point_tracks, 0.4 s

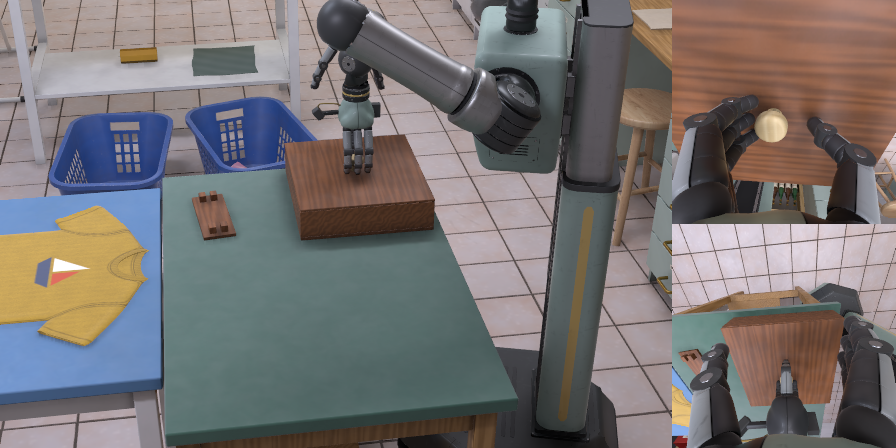R 27 -330 2460, 0 86 51, 99 -7 12, 126, tips 0 -76 145, 23 74 147, 0 74 147, -23 74 147. L 44 -145 2376, 0 88 47, -10 -47 88, 61, tips 0 37 145, 23 -37 147, 0 -42 147, -23 -37 147. Base. Camera 1191, -1 -86 -51
0: (347.1, 30.5, 2.399)
1: (315.3, 81.6, 2.451)
2: (377.8, 78.3, 2.469)
3: (0.000, -0.076, 0.145)
4: (0.023, 0.074, 0.147)
5: (0.000, 0.074, 0.147)
6: (-0.023, 0.074, 0.147)
10: (354.9, 107.9, 2.319)
11: (352.6, 150.8, 2.411)
12: (356.6, 165.7, 2.340)
13: (0.000, 0.037, 0.145)
14: (0.023, -0.037, 0.147)
15: (0.000, -0.042, 0.147)
16: (-0.023, -0.037, 0.147)
base: (0.000, 0.000, 0.000)

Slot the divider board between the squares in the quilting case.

0: (346.8, 30.5, 2.398)
1: (315.0, 81.7, 2.451)
2: (377.6, 78.3, 2.468)
6: (-0.023, 0.073, 0.146)
10: (354.7, 97.0, 2.306)
11: (352.8, 141.9, 2.393)
12: (356.4, 154.6, 2.328)
13: (0.000, 0.034, 0.144)
14: (0.023, -0.036, 0.146)
15: (0.000, -0.038, 0.147)
